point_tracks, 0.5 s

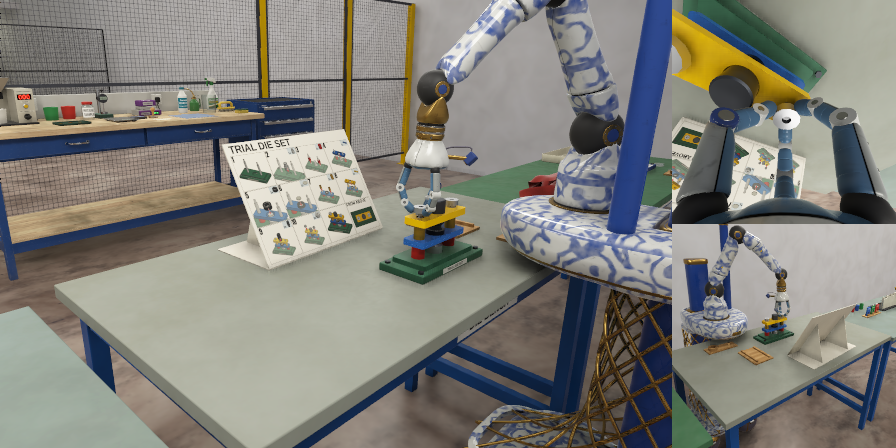R 187 -37 1115, -6 95 30, -66 19 -73, 25, tips 0 -18 146, 18 11 146, -18 12 146. Base. Camera 442, 1 -95 -30
0: (427.0, 151.4, 1.079)
1: (426.3, 204.5, 1.131)
2: (415.2, 207.8, 1.099)
3: (0.000, -0.018, 0.146)
4: (0.018, 0.011, 0.146)
5: (-0.018, 0.012, 0.146)
base: (0.000, 0.000, 0.000)

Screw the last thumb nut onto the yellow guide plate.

0: (426.9, 152.3, 1.071)
1: (428.5, 207.4, 1.109)
2: (414.5, 205.9, 1.115)
3: (0.000, -0.008, 0.142)
4: (-0.001, 0.005, 0.137)
5: (-0.001, 0.003, 0.138)
